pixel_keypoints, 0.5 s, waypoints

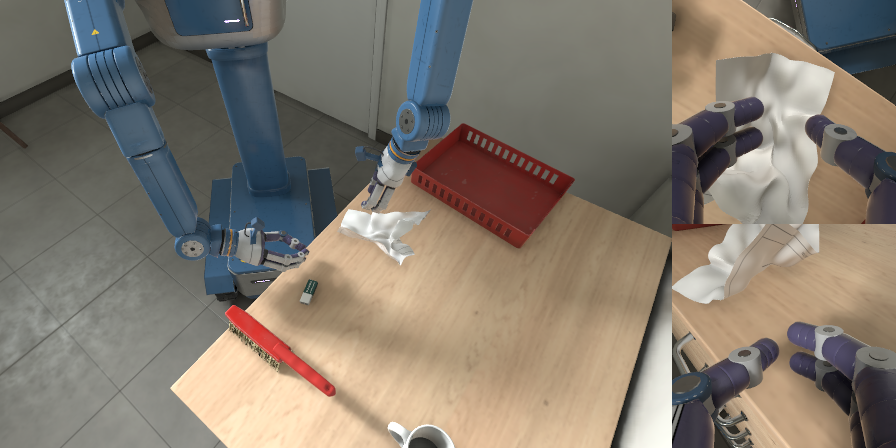R -83 64 885, 91 14 38, 18 70 -70, 6, tips 0 -12 145, 12 11 147, -12 11 147. L 80 -62 855, -30 51 81, 14 -81 57, 28, tips 0 23 145, 12 -22 147, -12 -22 146. Camera 799, -2 -61 -80

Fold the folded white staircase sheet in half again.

R412530500463531503464548497t500500500i500500500m500500500 L548434581532468574522488570t500500500i500499499m500500500
